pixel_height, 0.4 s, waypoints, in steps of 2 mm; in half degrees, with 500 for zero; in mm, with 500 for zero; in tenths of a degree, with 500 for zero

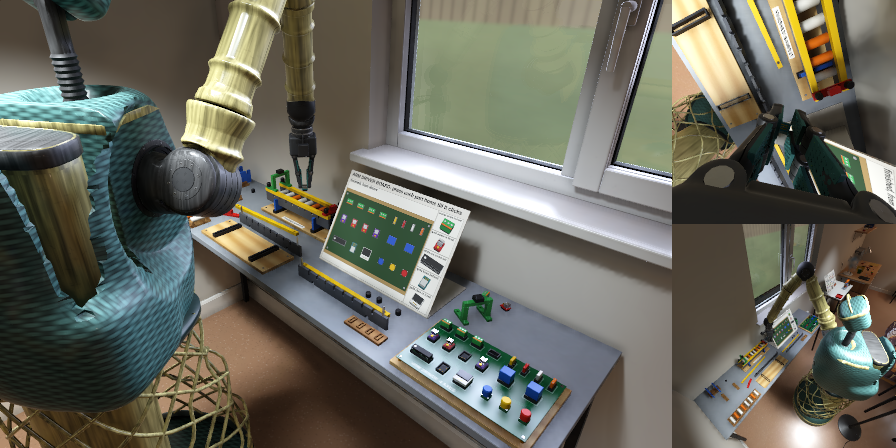R -104 547 1325, 0 100 0, 100 0 10, 14. Base. Camera 1515, 0 47 88, 100 1 0

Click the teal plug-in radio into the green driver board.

R304179484500501500486 B500500389
